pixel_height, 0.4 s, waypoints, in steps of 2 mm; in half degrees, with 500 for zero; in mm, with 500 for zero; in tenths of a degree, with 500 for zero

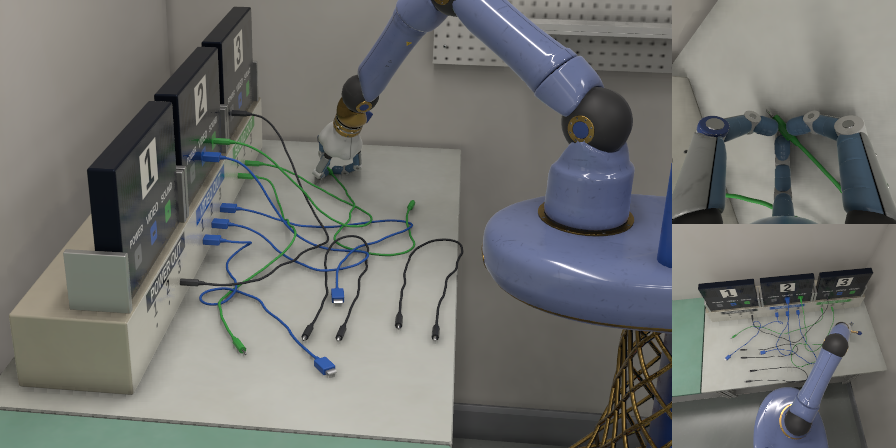R -11 840 2070, -25 84 47, 40 54 -74, 12, tips 0 -16 132, 12 5 133, -13 5 132. Base. Camera 1645, 0 42 91, 100 -1 0

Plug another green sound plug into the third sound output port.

R327167406500500500488t500504498i496500497m504500497 B500500500
